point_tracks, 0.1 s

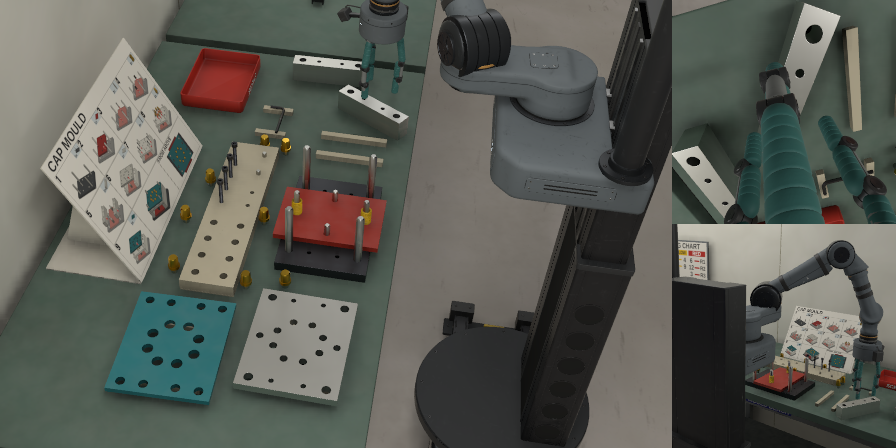R 93 -317 2065, -5 72 70, 33 67 -67, 68. Base. Camera 1304, 4 -72 -70
0: (380.0, 38.6, 1.982)
1: (368.9, 72.9, 2.095)
2: (382.7, 95.0, 2.036)
base: (0.000, 0.000, 0.000)

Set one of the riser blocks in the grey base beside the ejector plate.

0: (380.5, 40.9, 1.985)
1: (369.6, 75.3, 2.098)
2: (383.4, 97.2, 2.039)
